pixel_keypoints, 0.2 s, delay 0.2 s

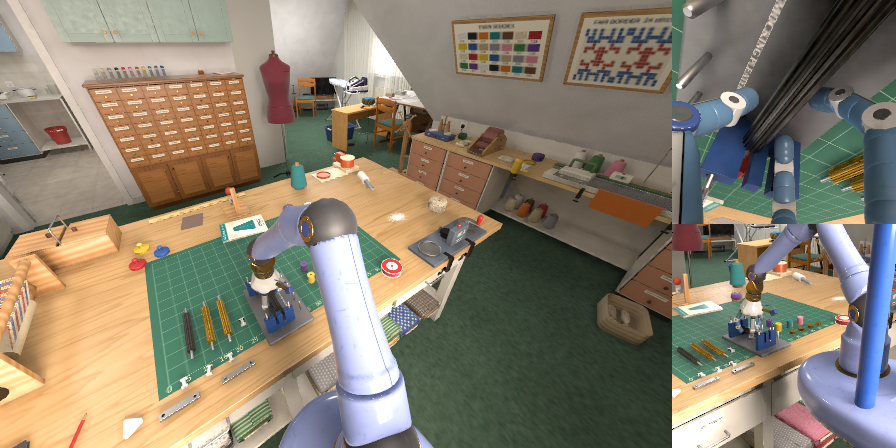R -234 246 850, -12 69 72, -82 34 -46, 46, tips 0 -31 146, 26 15 147, -26 15 146. Camera 749, 0 -80 -60

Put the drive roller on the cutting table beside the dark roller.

R429577500437600495426610506t500511500i489494500m510494500
